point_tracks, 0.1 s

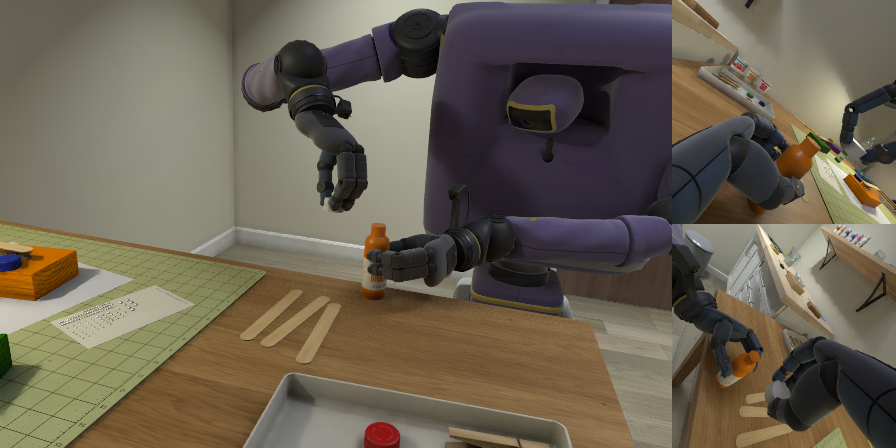R -1 -35 673, -10 98 15, 55 18 -82, 17, tips 15 21 105, 26 53 106, 7 53 106. L 58 46 687, -100 7 7, 5 -30 95, 26, tips 17 -15 106, 26 -57 107, 7 -57 107. Camera 309, 5 -95 -30
0: (343.6, 105.8, 0.654)
1: (327.2, 195.0, 0.688)
2: (342.3, 198.9, 0.657)
3: (0.015, 0.021, 0.105)
4: (0.026, 0.053, 0.106)
5: (0.007, 0.053, 0.106)
10: (466.1, 251.0, 0.678)
11: (376.8, 250.5, 0.709)
12: (377.8, 262.7, 0.665)
13: (0.017, -0.015, 0.106)
14: (0.026, -0.057, 0.107)
15: (0.007, -0.057, 0.107)

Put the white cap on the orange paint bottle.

0: (374.9, 107.4, 0.658)
1: (360.1, 197.4, 0.680)
2: (370.9, 199.2, 0.663)
3: (0.020, 0.046, 0.096)
4: (0.026, 0.036, 0.097)
5: (0.007, 0.044, 0.102)
10: (466.1, 251.2, 0.678)
11: (377.0, 252.5, 0.702)
12: (377.7, 260.8, 0.672)
13: (0.019, -0.052, 0.092)
14: (0.026, -0.032, 0.094)
15: (0.007, -0.042, 0.101)
